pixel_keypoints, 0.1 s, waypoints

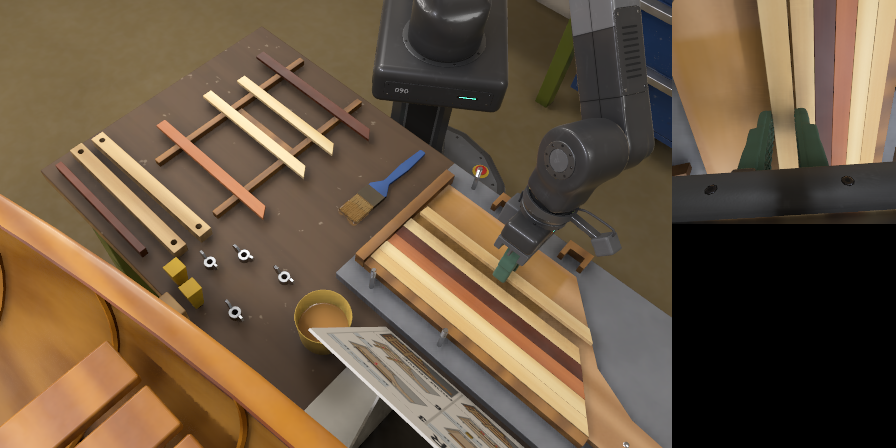R 248 63 889, -18 65 74, -67 47 -57, 18. Base. Camera 846, 2 -53 -85

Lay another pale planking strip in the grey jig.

R704483500672559494665570505 B500500500
